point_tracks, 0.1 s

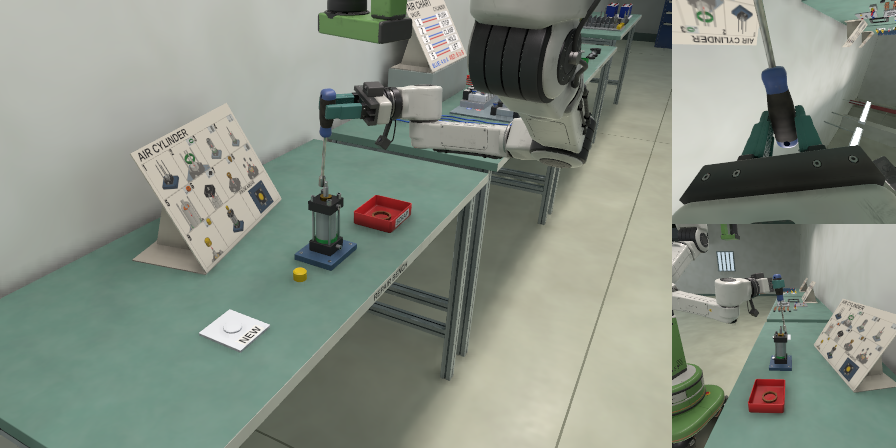R -16 -240 1207, -94 12 -33, 34 58 -74, 32. Base. Camera 684, 1 -89 -45
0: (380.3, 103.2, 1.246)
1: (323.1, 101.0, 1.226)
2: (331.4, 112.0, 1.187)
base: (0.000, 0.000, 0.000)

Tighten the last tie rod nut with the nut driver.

0: (380.5, 101.7, 1.265)
1: (329.9, 105.1, 1.216)
2: (334.6, 109.4, 1.203)
